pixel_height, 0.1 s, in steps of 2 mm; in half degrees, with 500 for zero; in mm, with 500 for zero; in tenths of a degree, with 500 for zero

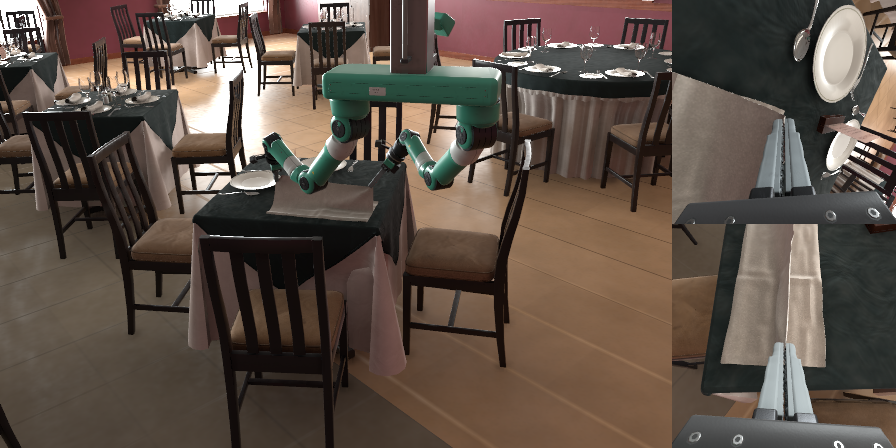R 107 896 2289, -58 80 19, 32 1 95, 2. L -277 896 2397, -6 80 60, -26 -59 76, 2. Base. Camera 1757, -2 42 91, 100 4 0

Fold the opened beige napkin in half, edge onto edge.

R373188414500501500498 L278182413501505501498
